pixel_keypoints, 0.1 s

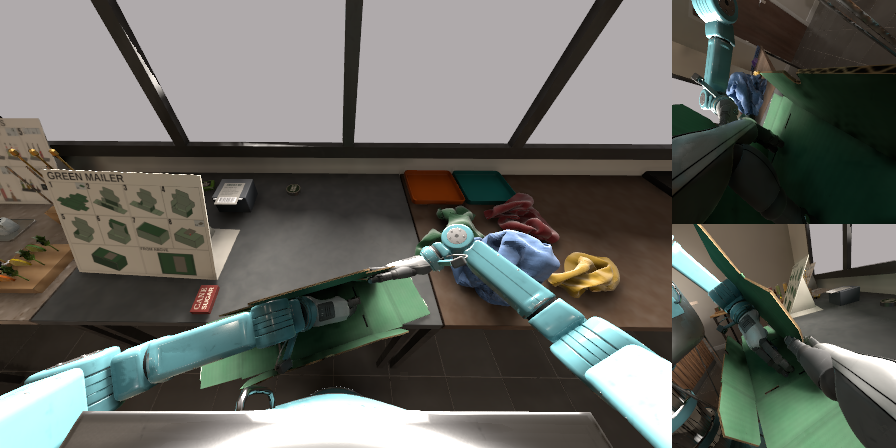R 132 195 549, -32 95 -5, -89 -28 37, 36, tips 55 102 78, 30 148 88, 6 158 96. L -9 220 582, -3 26 96, -98 16 -7, 96, tips 15 11 122, 21 -104 125, 4 -106 125. Base. Head 0 49. Camera 1453, 0 -66 -75

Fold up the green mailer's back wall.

R565556509563631505546622496t500501500i497490512m498492510 L496634532473632521512621528t503497501i504515503m500501500 B500500500 E501500
